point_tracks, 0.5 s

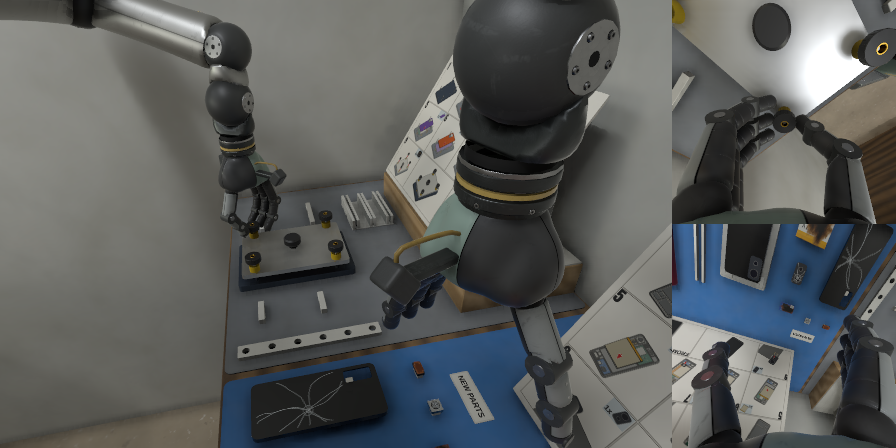R 112 107 332, 5 85 53, -57 -41 71, 126, tips 0 -75 145, 23 74 147, 0 74 147, -23 74 147. L -162 -1 772, 5 85 52, -60 44 -66, 23, tips 0 21 145, 23 -17 146, 0 -19 147, -23 -18 147. Base. Camera 464, -5 -85 -53
0: (493.8, 230.5, 0.269)
1: (555.0, 419.2, 0.279)
2: (408.9, 303.3, 0.384)
3: (0.000, -0.075, 0.145)
4: (0.023, 0.074, 0.147)
5: (0.000, 0.074, 0.147)
6: (-0.023, 0.074, 0.147)
10: (240.7, 165.1, 0.709)
11: (242.8, 227.7, 0.758)
12: (259.3, 217.9, 0.786)
13: (0.000, 0.021, 0.145)
14: (0.023, -0.017, 0.146)
15: (0.000, -0.019, 0.147)
16: (-0.023, -0.018, 0.147)
base: (0.000, 0.000, 0.000)

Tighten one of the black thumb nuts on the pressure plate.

0: (493.8, 230.5, 0.268)
1: (554.8, 419.3, 0.279)
2: (408.7, 303.3, 0.384)
10: (240.2, 164.5, 0.709)
11: (244.0, 223.0, 0.770)
12: (257.7, 221.4, 0.773)
13: (0.000, 0.011, 0.141)
14: (0.023, -0.013, 0.145)
15: (0.000, -0.012, 0.145)
16: (-0.023, -0.013, 0.145)
